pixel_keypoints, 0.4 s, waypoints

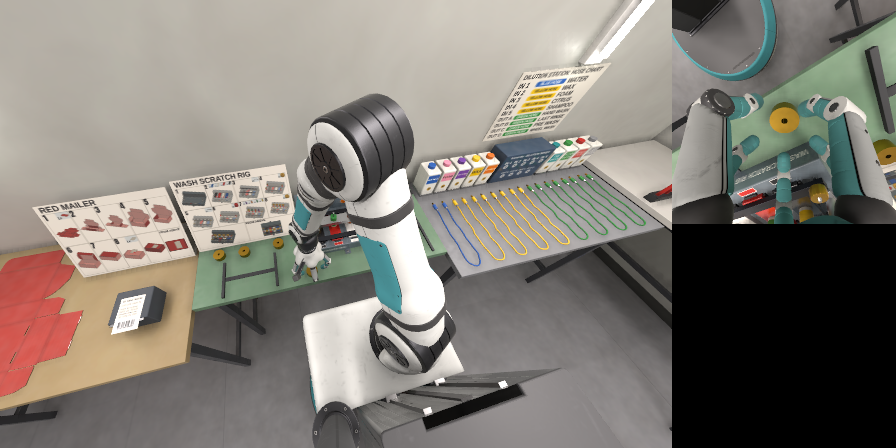R -93 160 847, 0 58 81, -31 -77 55, 74, tips 0 -51 147, 38 -12 147, 25 34 147, -25 34 147, -39 -13 147. Base. Head -14 54. Camera 837, 0 -58 -81

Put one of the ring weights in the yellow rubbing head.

R472541511478576517473551503t500511499i491503498m493490498r507491498l510503498 B500500500
